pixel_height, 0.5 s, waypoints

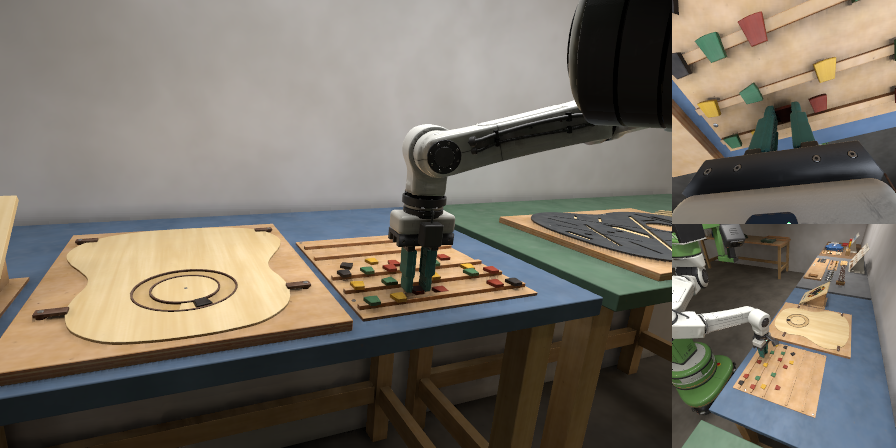R 147 281 666, 0 100 0, 97 0 23, 22. Base. Camera 295, 1 27 96, 100 -4 0

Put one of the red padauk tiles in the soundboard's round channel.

R392265045500516499490 B500500500
